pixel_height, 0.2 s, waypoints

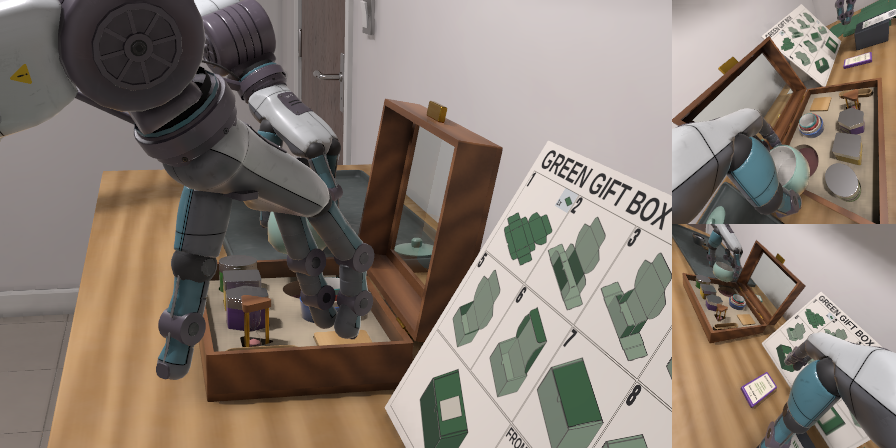R -52 258 672, 0 100 0, 74 0 67, 119, tips 21 -14 152, 30 130 154, 6 130 155. L -43 315 1213, 1 100 -1, -83 2 56, 50, tips 21 -11 153, 22 -105 155, 8 -56 78. Base. Camera 423, 0 26 97, 100 -1 0

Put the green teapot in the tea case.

R258331165500500500500t500500500i500500500m500500500 L311230101500500500485t500484500i501515500m500500500 B500500500
